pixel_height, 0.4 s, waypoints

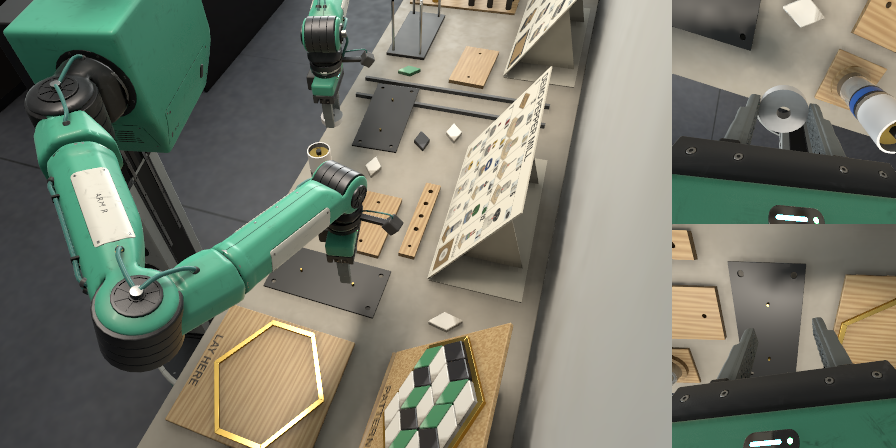R -58 844 608, 0 100 0, -17 0 -99, 60. L -87 819 1020, 0 100 0, -20 0 -98, 51. Base. Camera 975, -7 77 64, 100 10 0

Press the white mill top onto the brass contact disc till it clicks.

R348262130500500500500 L322120202500500500490 B500500500
